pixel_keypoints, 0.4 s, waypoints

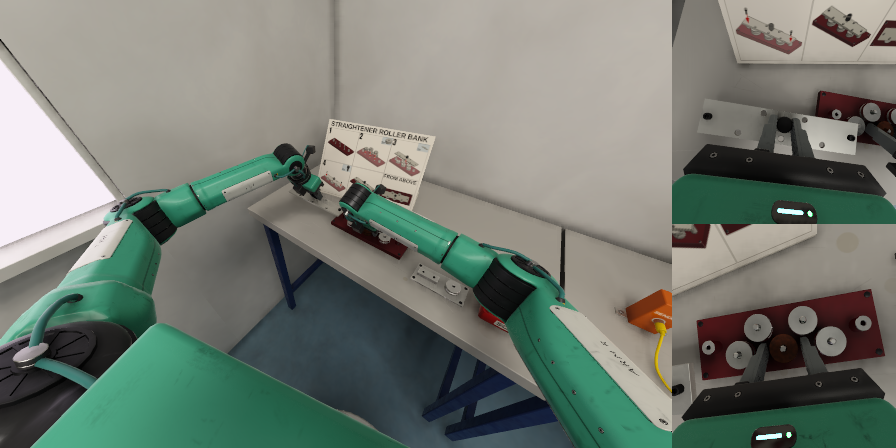R 111 19 778, 27 39 88, 80 41 -43, 47. L -72 -106 820, 30 37 88, 80 41 -44, 21. Base. Camera 579, 0 -73 -68

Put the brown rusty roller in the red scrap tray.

R525485500529505487533508513 L465429499482456505477454494 B500500500
